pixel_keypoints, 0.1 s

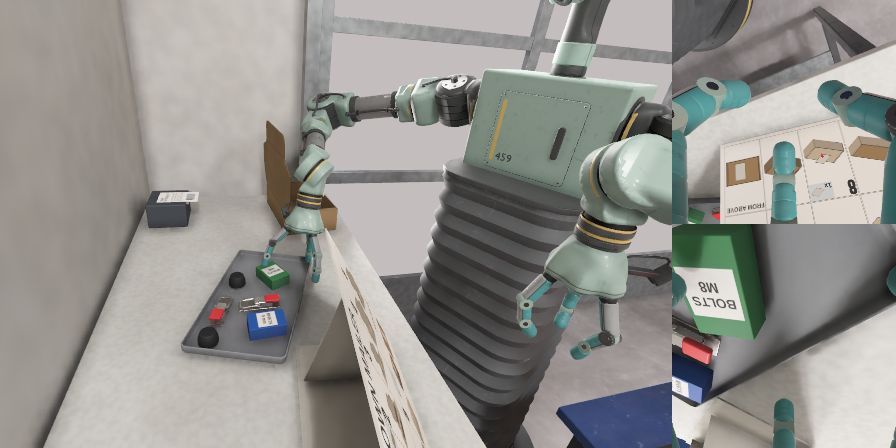R -97 103 917, -19 97 18, 96 15 23, 138, tips 0 -76 147, 71 37 146, -65 38 147. L 316 154 530, -8 89 45, 36 45 -82, 52, tips 0 34 147, 30 -17 147, -30 -17 147. Base. Camera 549, 8 -89 -44

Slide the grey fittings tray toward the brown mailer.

R493495496458570462517564518t500500500i500505499m500500500 L751553500743688496697633503t500500500i500500500m500500500 B500500500
